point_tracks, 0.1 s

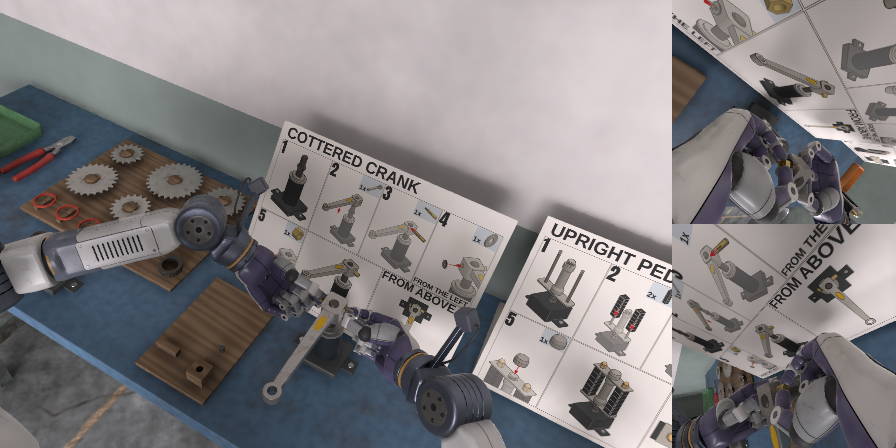R 11 134 799, -88 -39 27, 29 1 96, 0, tips 17 35 106, 19 55 108, 6 45 62, -10 43 56, -22 42 51. L -18 121 807, 85 44 -29, -5 -47 -88, 0, tips 17 -35 106, 19 -56 108, 6 -43 67, -10 -40 59, -21 -40 54. Base. Camera 775, 10 -71 -70
0: (414.4, 346.3, 0.766)
1: (340.5, 311.7, 0.789)
2: (344.1, 309.7, 0.808)
3: (0.017, 0.035, 0.106)
4: (0.019, 0.055, 0.108)
5: (0.006, 0.045, 0.062)
6: (-0.010, 0.043, 0.056)
7: (-0.022, 0.042, 0.051)
10: (260.8, 265.1, 0.841)
11: (323.1, 298.7, 0.798)
12: (324.0, 303.2, 0.816)
13: (0.017, -0.035, 0.106)
14: (0.019, -0.056, 0.108)
15: (0.006, -0.043, 0.067)
16: (-0.010, -0.040, 0.059)
17: (-0.021, -0.040, 0.054)
base: (0.000, 0.000, 0.000)

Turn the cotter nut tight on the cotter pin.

0: (414.3, 346.2, 0.766)
1: (340.3, 311.6, 0.789)
2: (343.9, 309.6, 0.808)
3: (0.018, 0.040, 0.103)
4: (0.020, 0.049, 0.105)
5: (0.006, 0.045, 0.063)
6: (-0.010, 0.042, 0.056)
7: (-0.021, 0.041, 0.052)
10: (261.2, 265.3, 0.844)
11: (321.8, 301.3, 0.799)
12: (326.0, 300.2, 0.818)
13: (0.018, -0.040, 0.104)
14: (0.020, -0.050, 0.104)
15: (0.006, -0.043, 0.065)
16: (-0.010, -0.041, 0.058)
17: (-0.021, -0.041, 0.052)
